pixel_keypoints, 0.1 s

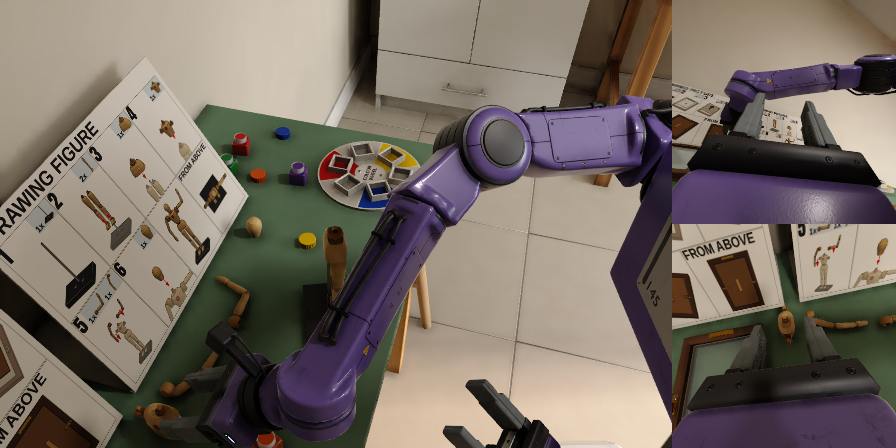R -181 220 789, -78 23 59, 31 -67 67, 55. L 148 207 718, -64 -72 -26, 51 -66 55, 52. Base. Camera 807, 0 -71 -71

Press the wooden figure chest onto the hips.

R414763513 L693869500 B500500500
